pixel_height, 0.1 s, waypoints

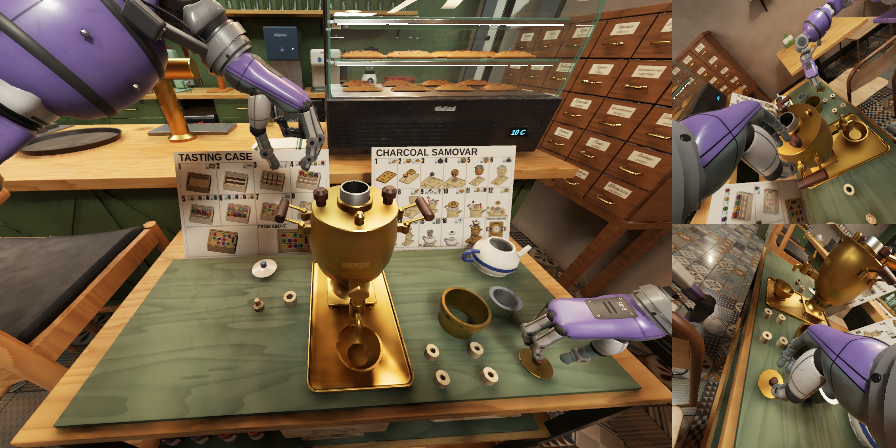R 370 406 172, 0 100 0, -94 0 33, 28, tips 15 26 124, 23 68 125, 6 68 126, -10 40 66. L -73 133 342, 0 100 0, -100 0 -9, 32, tips 15 -23 124, 24 -71 125, 7 -70 125, -10 -40 66. Base. Head -8 37. Camera 475, 0 60 80, 100 0 0

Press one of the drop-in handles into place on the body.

R552352070t499499499i500500501m500500500r500500500 L278187295499506501501t500500500i500501500m500501500r500500499 B500500500 E501499
